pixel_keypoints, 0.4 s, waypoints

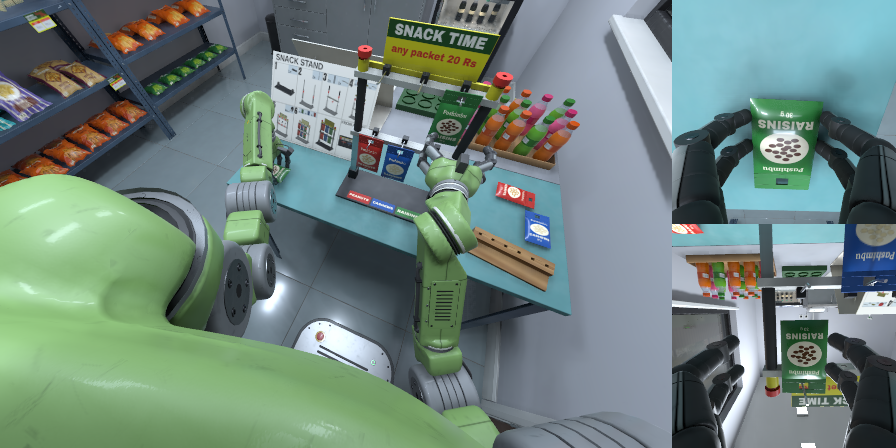R 264 -159 494, 40 -69 61, -91 -35 21, 93, tips 19 -55 146, 18 55 146, -18 55 147, -18 -55 147. L -223 -198 849, 0 51 86, -40 79 -47, 70, tips 18 45 147, 18 -41 146, -18 -42 146, -18 44 147. Base. Camera 644, 0 -51 -86

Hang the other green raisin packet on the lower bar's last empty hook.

R684477489690471560635447558t500500500i500500500m500500500r500500500 L433383500435431504446411496t500495500i500509499m500509500r500490499 B500500500
